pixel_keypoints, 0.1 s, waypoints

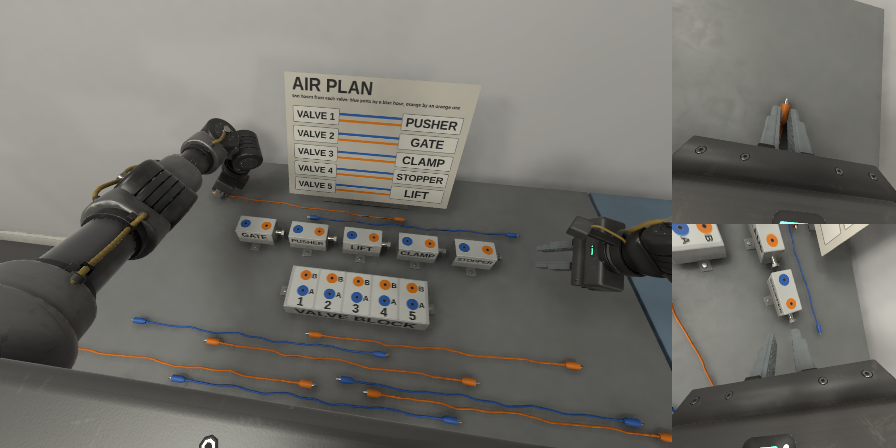R 400 63 584, -22 15 96, 21 -96 19, 22. L -335 -93 883, -57 40 72, 18 -79 58, 11. Base. Camera 671, 0 -59 -81

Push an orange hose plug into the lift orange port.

R775543500 L371398447361431450359438457 B500500500
